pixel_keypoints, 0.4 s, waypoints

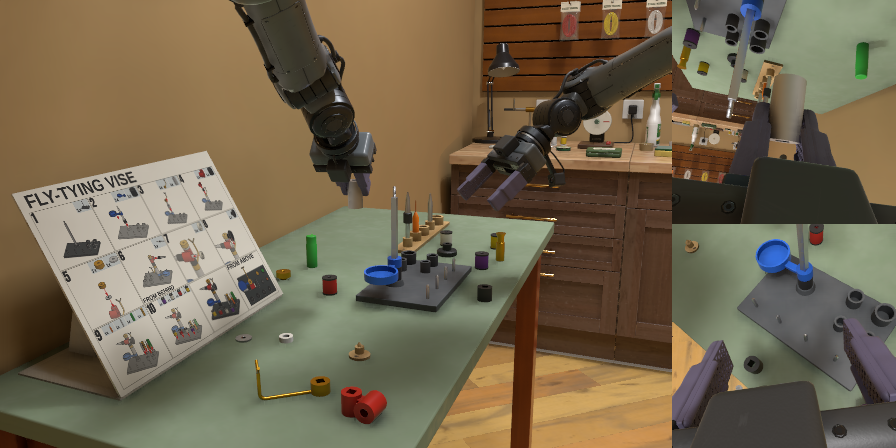R 265 -51 1210, -70 70 -10, -35 -22 91, 94. L 34 -67 1141, 23 50 84, -95 -5 30, 24. Base. Camera 424, -3 -97 -24

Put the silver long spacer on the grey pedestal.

R686389500 L514334525537398512547400513 B500500500
